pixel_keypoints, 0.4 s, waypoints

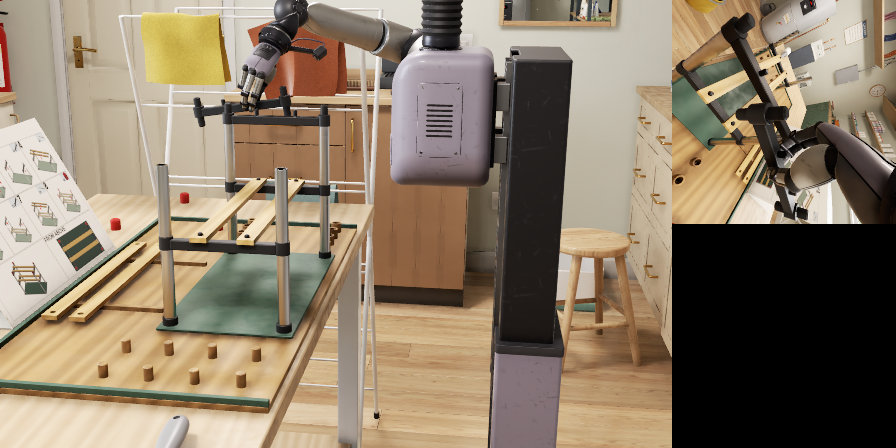R -162 -231 1763, -34 87 36, -28 27 -92, 11, tips 12 28 105, 20 52 105, 5 52 105, -9 35 48. Base. Camera 556, 0 -96 -27

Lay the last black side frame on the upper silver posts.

R425198436407291436403293441t501512496i499495499m500494497r500500500 B500501500
